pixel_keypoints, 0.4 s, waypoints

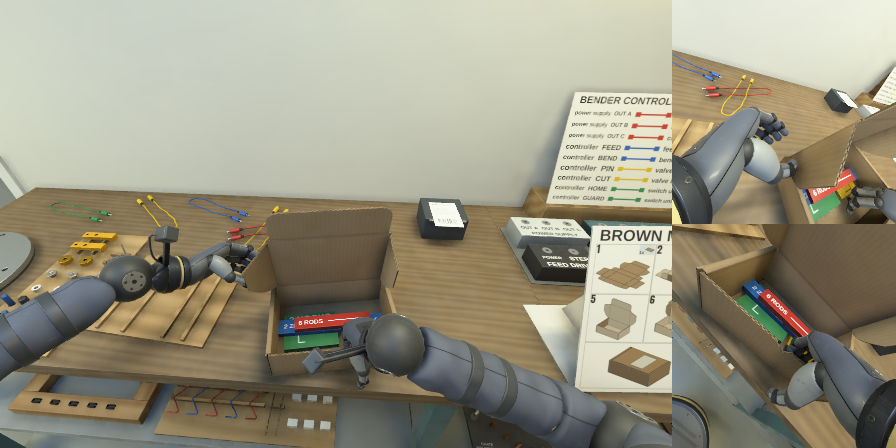R 39 264 572, 2 85 53, -23 -52 83, 48, tips 15 15 125, 21 77 125, 4 78 125, -12 79 122, -27 81 109. L -159 99 623, 85 42 31, 2 56 -82, 41, tips 14 -22 124, 21 -78 126, 4 -78 125, -13 -79 122, -28 -81 109. Base. Camera 1457, 0 -80 -61

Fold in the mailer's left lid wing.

R521647513526740503515688512t500500500i501509501m499502501r500500500l500500500 L379540486434596478440558495t501512501i500500500r500500500l499500501 B499500500
